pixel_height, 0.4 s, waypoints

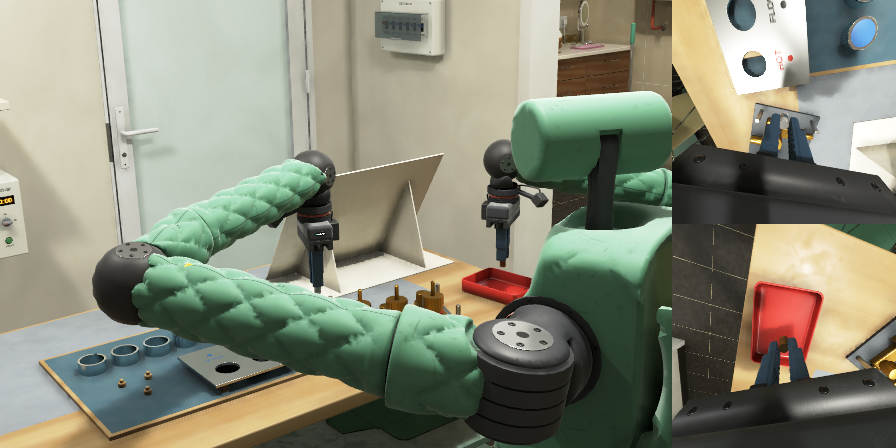R 343 645 1871, 0 100 -1, -41 -1 -91, 13. L -56 606 1644, 0 100 0, -23 0 97, 13. Camera 737, -1 29 96, 100 3 0

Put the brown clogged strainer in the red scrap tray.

R503272048500508500497 L340269130500498500497
